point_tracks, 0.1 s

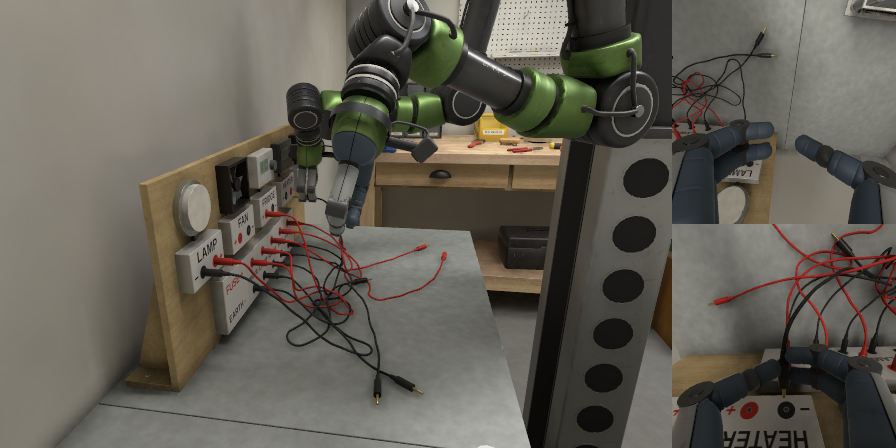R -63 -56 1071, -2 94 34, -11 33 -94, 4, tips 0 -11 127, 12 10 130, -12 10 131. L 2 7 524, -20 91 36, -18 33 -93, 20, tips 0 19 129, 12 -18 130, -12 -18 130. Base. Camera 1252, -2 -95 -33
0: (308.8, 149.6, 1.030)
1: (309.6, 198.2, 1.082)
2: (307.9, 201.0, 1.059)
3: (0.000, -0.011, 0.127)
4: (0.012, 0.010, 0.130)
5: (-0.012, 0.010, 0.131)
10: (359.7, 127.7, 0.481)
11: (333.9, 234.9, 0.505)
12: (339.9, 223.2, 0.543)
13: (0.000, 0.019, 0.129)
14: (0.012, -0.018, 0.130)
15: (-0.012, -0.018, 0.130)
base: (0.000, 0.000, 0.000)

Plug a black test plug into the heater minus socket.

0: (307.4, 148.1, 1.030)
1: (308.0, 197.0, 1.079)
2: (306.8, 199.4, 1.060)
3: (0.000, -0.003, 0.123)
4: (0.012, 0.003, 0.127)
5: (-0.012, 0.002, 0.127)
10: (359.6, 127.7, 0.481)
11: (333.8, 234.8, 0.506)
12: (339.9, 223.2, 0.543)
14: (0.012, -0.019, 0.130)
15: (-0.012, -0.019, 0.130)
